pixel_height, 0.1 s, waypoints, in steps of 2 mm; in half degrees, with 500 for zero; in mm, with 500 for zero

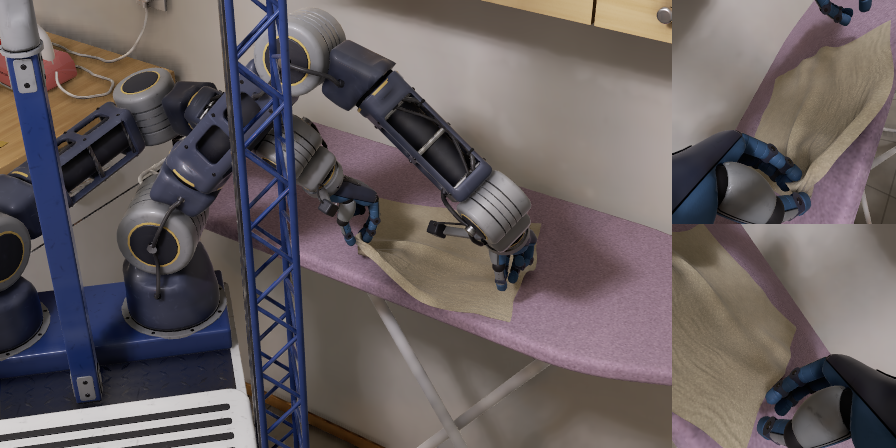R 222 971 1316, 0 100 0, 46 0 89, 11, tips 12 27 105, 20 51 106, 5 51 106, -8 34 55. L 10 971 1434, 0 100 0, -84 0 -54, 10, tips 13 -27 104, 20 -50 105, 5 -51 105, -8 -34 55. Camera 1906, -1 55 83, 100 3 0

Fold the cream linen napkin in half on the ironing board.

R505271471501500499499t500500500i499499499m500501499 L358228471500508500501t499499500i501499500m500500501r500500500
